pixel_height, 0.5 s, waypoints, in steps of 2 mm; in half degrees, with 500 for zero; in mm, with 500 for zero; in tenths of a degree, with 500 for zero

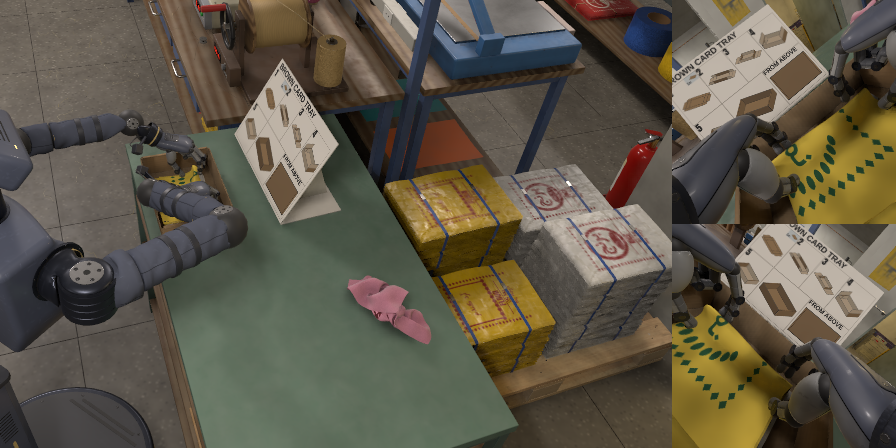R -223 1387 1374, 19 95 23, 76 -29 58, 35, tips 15 22 124, 24 72 125, 7 72 125, -10 40 65, -22 40 57. L -277 1386 1516, 31 95 -6, -94 30 -14, 36, tips 15 -21 124, 24 -73 126, 7 -72 125, -10 -40 64, -22 -39 59. Base. Camera 2270, 8 72 69, 99 -11 0

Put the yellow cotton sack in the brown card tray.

R200201452498500505499t500499500i500500500m500500500r500500500l501499502 L188165452498500505499t500500500i500501500m500500500r500500502l500500501 B500500500
